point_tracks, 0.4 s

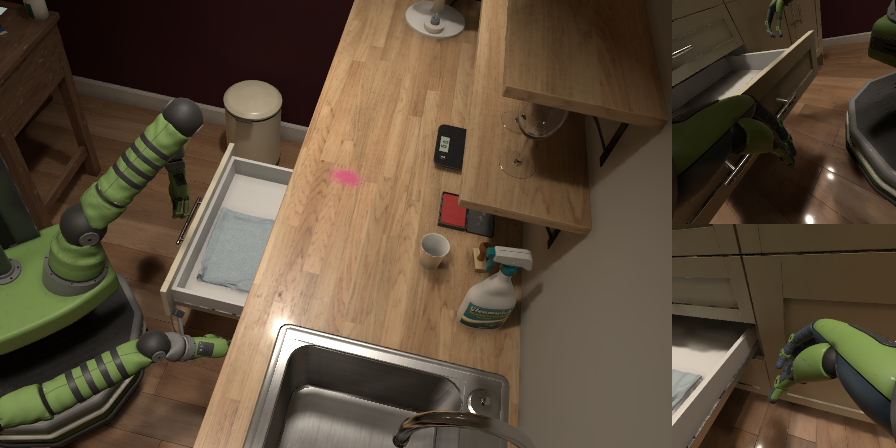R -306 323 1656, 10 11 99, 97 19 -12, 33, tips 15 17 147, 23 65 144, 6 64 144. L -529 -34 1998, -24 73 64, -60 -63 49, 0, tips 15 -34 146, 23 -45 144, 6 -44 144. Camera 2098, 10 -61 -79
0: (210.2, 344.6, 1.537)
1: (214.4, 338.7, 1.659)
2: (232.7, 342.8, 1.652)
3: (0.015, 0.017, 0.147)
4: (0.023, 0.065, 0.144)
5: (0.006, 0.064, 0.144)
10: (177.5, 184.8, 1.921)
11: (173.6, 210.8, 2.003)
12: (176.4, 214.5, 1.993)
13: (0.015, -0.034, 0.146)
14: (0.023, -0.045, 0.144)
15: (0.006, -0.044, 0.144)

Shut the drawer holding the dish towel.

0: (210.4, 344.9, 1.537)
1: (214.5, 338.9, 1.659)
2: (232.8, 343.0, 1.652)
3: (0.015, 0.016, 0.147)
10: (179.5, 185.0, 1.921)
11: (176.1, 211.2, 2.003)
12: (178.9, 215.0, 1.992)
13: (0.015, -0.037, 0.146)
14: (0.022, -0.042, 0.143)
15: (0.006, -0.044, 0.143)
